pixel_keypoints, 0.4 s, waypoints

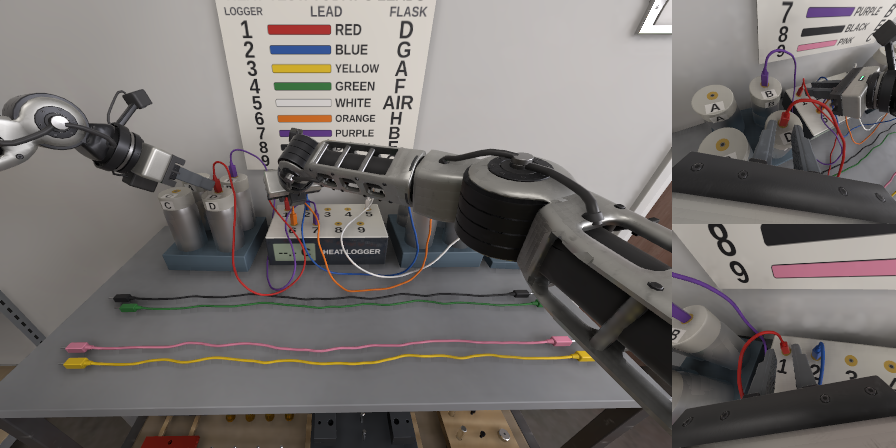R -114 -68 608, -28 17 94, 93 -20 32, 22. L -258 -81 491, 43 20 88, 82 31 -48, 22. Base. Head -3 31. Camera 1193, 0 -85 -52

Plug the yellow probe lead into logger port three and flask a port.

R480381346461438366479429372 L264387410346455421336442426 B500500500 E501500
